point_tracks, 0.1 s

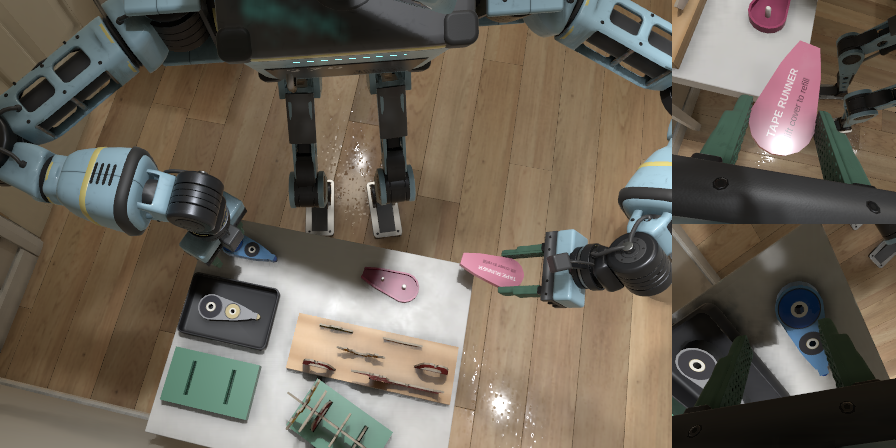R -192 38 1036, 4 33 94, 51 -82 27, 57. L 286 81 977, -67 12 74, 19 -93 32, 52. Base. Camera 1819, -4 -33 -94
0: (209.5, 221.6, 0.923)
1: (213.3, 262.8, 1.026)
2: (238.0, 226.5, 1.046)
10: (578.3, 267.1, 0.888)
11: (510.0, 251.0, 0.988)
12: (505.9, 292.7, 0.965)
base: (0.000, 0.000, 0.000)

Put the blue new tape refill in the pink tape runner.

0: (214.0, 214.6, 0.935)
1: (217.0, 255.9, 1.038)
2: (242.0, 220.5, 1.058)
10: (578.2, 267.1, 0.888)
11: (509.7, 253.8, 0.987)
12: (506.1, 289.8, 0.967)
